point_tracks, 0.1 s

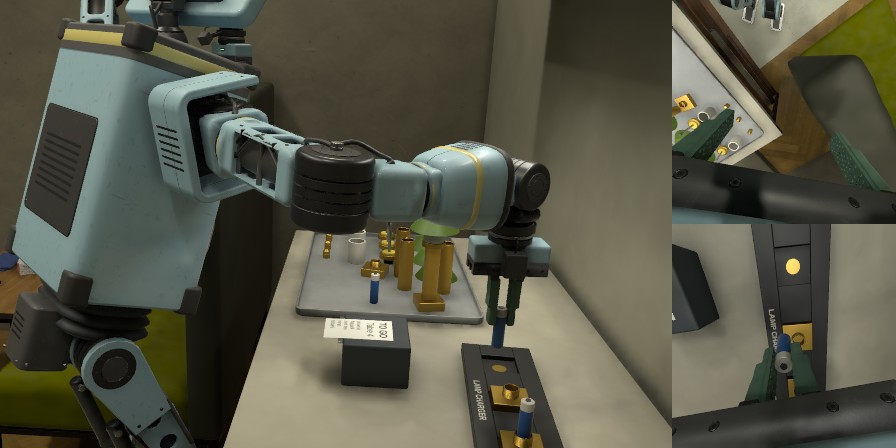R 250 140 1034, -4 96 28, 100 3 4, 17. L -252 -312 1645, -4 96 28, -64 -24 73, 110. Base. Camera 1382, 4 -96 -28
0: (508.7, 240.1, 1.000)
1: (487.4, 314.7, 1.033)
2: (511.6, 315.5, 1.034)
10: (230.4, 42.7, 1.612)
11: (217.1, 91.4, 1.693)
12: (245.2, 96.7, 1.598)
base: (0.000, 0.000, 0.000)

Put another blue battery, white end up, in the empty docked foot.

0: (520.7, 247.5, 0.983)
1: (500.6, 323.1, 1.017)
2: (522.4, 324.4, 1.016)
10: (230.5, 43.0, 1.612)
11: (217.2, 91.6, 1.694)
12: (245.2, 96.9, 1.598)
